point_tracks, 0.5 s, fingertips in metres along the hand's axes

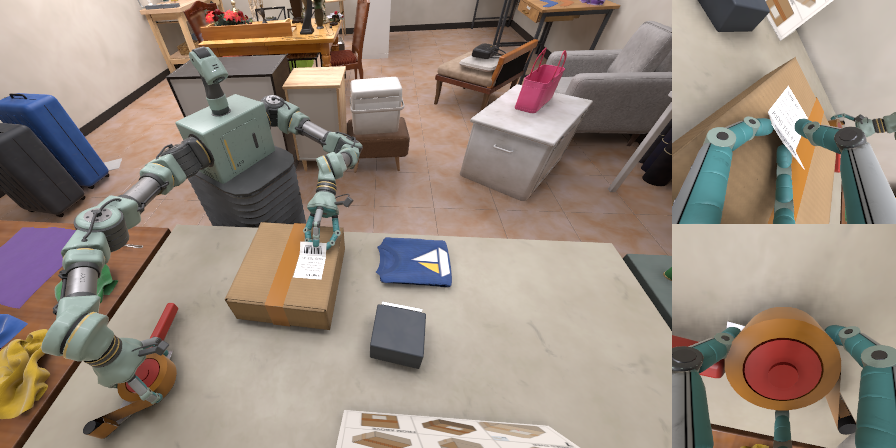R -444 360 699, 7 70 71, -28 70 -66, 100, tips 0 -59 147, 52 27 147, -51 26 147. L -50 56 840, -13 96 -26, -15 -28 -95, 29, tips 0 22 147, 19 -11 147, -19 -11 146. Base. Camera 1561, -7 -70 -71
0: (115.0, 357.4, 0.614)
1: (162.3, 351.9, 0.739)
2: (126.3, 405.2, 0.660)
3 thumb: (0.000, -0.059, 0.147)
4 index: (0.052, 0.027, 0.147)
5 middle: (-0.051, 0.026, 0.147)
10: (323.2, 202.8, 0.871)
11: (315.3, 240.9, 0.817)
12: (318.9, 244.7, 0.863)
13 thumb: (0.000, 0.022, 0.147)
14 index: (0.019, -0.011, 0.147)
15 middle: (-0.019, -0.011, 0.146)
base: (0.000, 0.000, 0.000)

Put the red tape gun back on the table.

0: (115.4, 355.5, 0.614)
1: (160.6, 353.2, 0.734)
2: (129.2, 399.7, 0.665)
3 thumb: (0.000, -0.026, 0.143)
4 index: (0.018, 0.003, 0.140)
5 middle: (-0.017, 0.002, 0.139)
10: (323.4, 202.2, 0.873)
11: (315.5, 240.2, 0.818)
12: (319.1, 244.0, 0.864)
13 thumb: (0.000, 0.023, 0.147)
14 index: (0.019, -0.010, 0.147)
15 middle: (-0.018, -0.011, 0.146)
